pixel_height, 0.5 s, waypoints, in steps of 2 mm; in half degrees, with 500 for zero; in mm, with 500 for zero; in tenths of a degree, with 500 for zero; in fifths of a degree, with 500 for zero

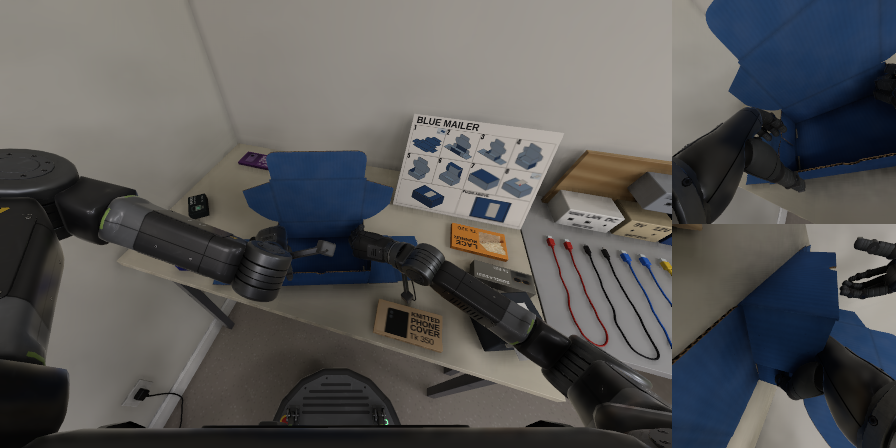R 79 563 416, -4 53 85, -100 -1 -4, 0, tips 15 41 123, 21 53 126, 4 53 125, -12 52 122, -28 48 109. L -122 482 305, 1 99 16, 29 15 -95, 78, tips 15 3 126, 21 -89 126, 4 -91 125, -12 -89 121, -27 -88 109. Base. Head 0 49. Camera 1410, 0 76 64, 100 0 0

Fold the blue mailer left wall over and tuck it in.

R362240420501501500500t507525488i499485494m501493496r501492496 L257260454484461484487t500492499i500503500m500506500r500503500l499501500 B500500500 E500500
